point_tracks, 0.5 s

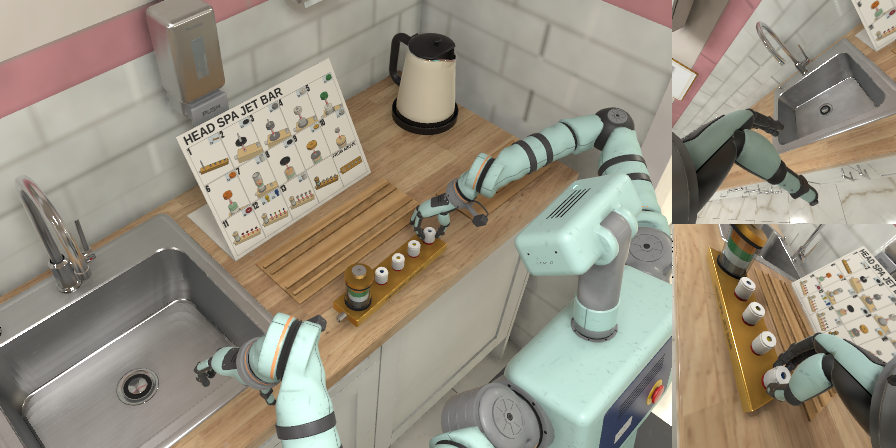R 204 21 1435, 2 69 73, -98 -13 15, 19, tips 12 23 104, 21 53 105, 5 55 105. L -139 234 940, 0 68 73, 93 27 -26, 81, tips 13 10 103, 18 -89 104, 3 -90 105. Base. Camera 1118, -1 -68 -73
0: (433.1, 193.1, 1.348)
1: (437.3, 233.7, 1.433)
2: (419.6, 231.4, 1.438)
3: (0.012, 0.023, 0.104)
4: (0.021, 0.053, 0.105)
5: (0.005, 0.055, 0.105)
10: (227.8, 340.1, 0.853)
11: (269.6, 398.4, 0.927)
12: (207.4, 374.6, 0.954)
13: (0.013, 0.010, 0.103)
14: (0.018, -0.089, 0.104)
15: (0.003, -0.090, 0.105)
base: (0.000, 0.000, 0.000)

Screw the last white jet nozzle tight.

0: (432.6, 193.0, 1.349)
1: (429.5, 236.2, 1.429)
2: (424.9, 228.8, 1.444)
3: (0.014, 0.036, 0.100)
4: (0.019, 0.046, 0.103)
5: (0.005, 0.049, 0.102)
10: (227.9, 340.1, 0.853)
11: (269.7, 398.5, 0.927)
12: (207.4, 374.6, 0.953)
